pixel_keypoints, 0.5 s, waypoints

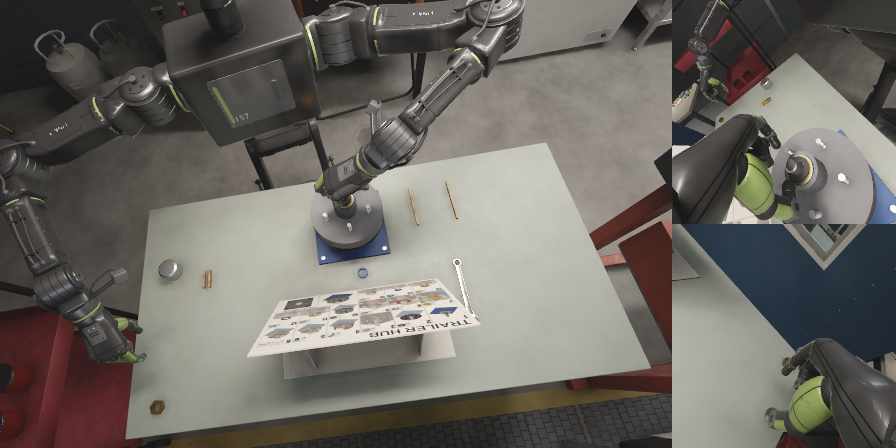R -458 278 803, 12 41 90, 39 82 -42, 30, tips 15 15 124, 15 78 125, 6 44 75, -10 41 66, -22 39 60. L 18 -73 800, 11 36 93, 98 -17 -5, 27, tips 16 -18 107, 16 -76 108, 7 -43 71, -10 -40 62, -22 -40 56. Base. Camera 1761, -11 -40 -91

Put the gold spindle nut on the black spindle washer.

R273759500312741497306772501t500499500i500500500m500500500r500500500l501499500 L552383490559420495539436486t500500500i500500500m500500502r500500503l500500503 B500500500
